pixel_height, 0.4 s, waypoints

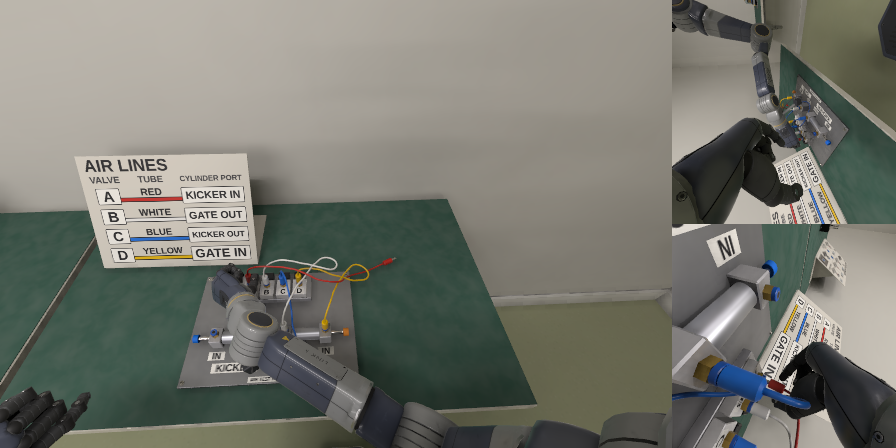R -211 610 390, 17 48 86, -98 4 18, 9, tips 15 30 125, 15 64 126, 6 44 71, -10 40 64, -22 40 57. L -390 472 98, -8 62 78, -100 -1 -10, 41, tips 16 -8 124, 15 -85 125, 6 -44 74, -10 -40 66, -21 -39 60. Base. Camera 696, 0 74 68, 100 0 0

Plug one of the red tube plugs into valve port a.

R244273101486501506499t500500500i500499500m500500503r500500502l501499502 L050403225500500500499t500500500i500500500m500500500r500500499l500500500
